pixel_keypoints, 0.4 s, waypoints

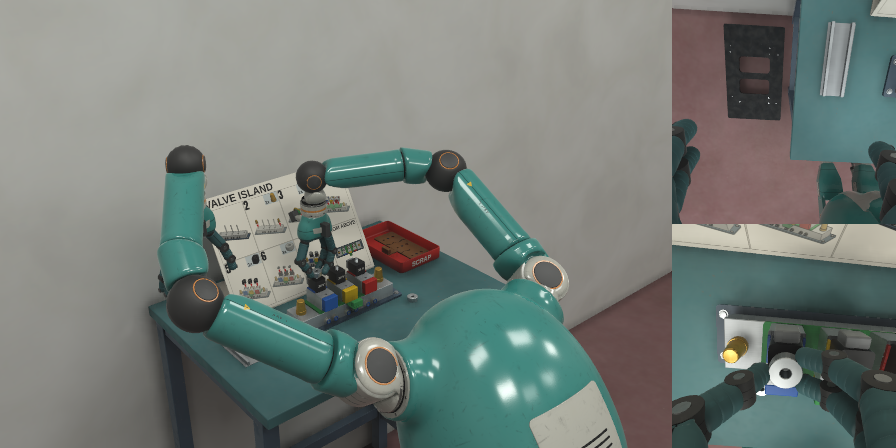R -47 107 1789, 3 90 43, 70 -32 63, 18, tips 0 -18 145, 12 17 146, -12 16 146. L -270 101 1514, 3 90 44, 79 -29 54, 126, tips 0 75 145, 12 -74 147, -12 -74 147. Base. Camera 1007, -3 -90 -44

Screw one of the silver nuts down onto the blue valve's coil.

R477498500478573495480559505t500497500i500504500m500503500 L357493500395557501330593501 B499500500
